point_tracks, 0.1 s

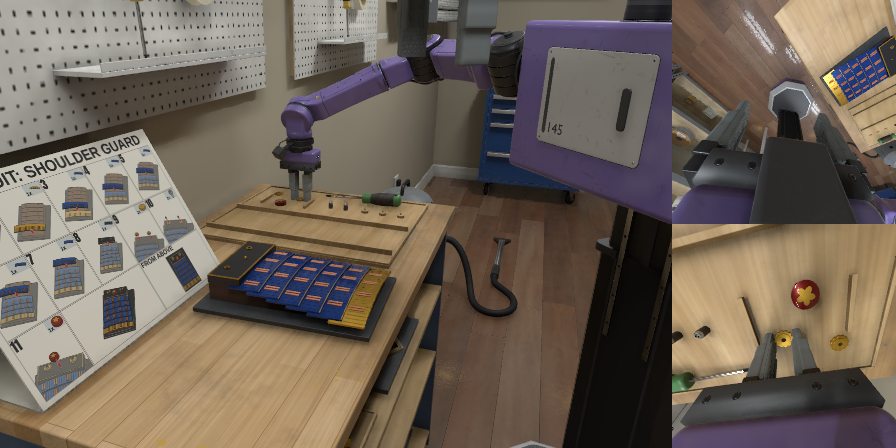R -92 -75 1416, -1 93 36, -93 -13 33, 25. L 95 -162 497, -1 93 36, -36 -34 87, 94. Base. Camera 462, 1 -93 -36
0: (299.2, 149.3, 1.373)
1: (307.9, 195.3, 1.409)
2: (292.3, 193.3, 1.423)
10: (449.4, -104.0, 0.454)
11: (408.9, 43.2, 0.547)
12: (475.0, 50.0, 0.448)
base: (0.000, 0.000, 0.000)

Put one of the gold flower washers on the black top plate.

0: (298.9, 144.2, 1.368)
1: (306.9, 190.5, 1.404)
2: (292.5, 188.6, 1.418)
10: (449.3, -104.0, 0.454)
11: (408.8, 43.2, 0.547)
12: (474.9, 50.0, 0.448)
